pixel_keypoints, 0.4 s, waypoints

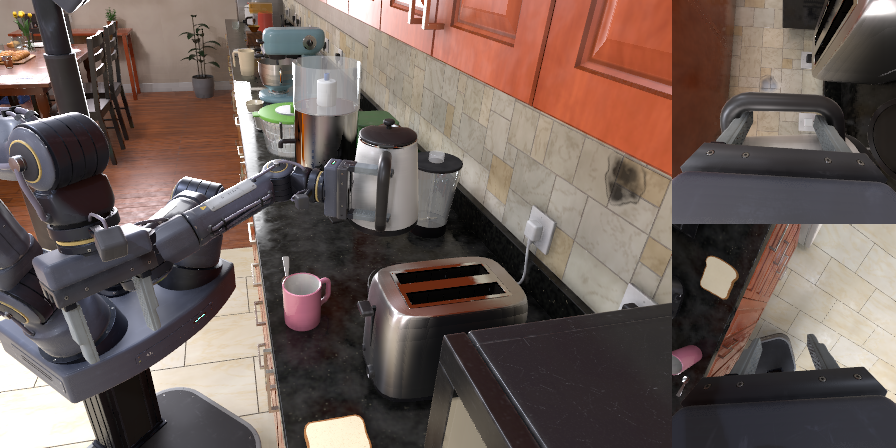R -254 131 571, 11 92 38, -68 35 -65, 66. L 97 -56 945, 96 15 -23, -1 85 52, 88. Camera 685, 2 -87 -49

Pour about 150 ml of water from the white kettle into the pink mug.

R257527500 L489442496546497502549411485
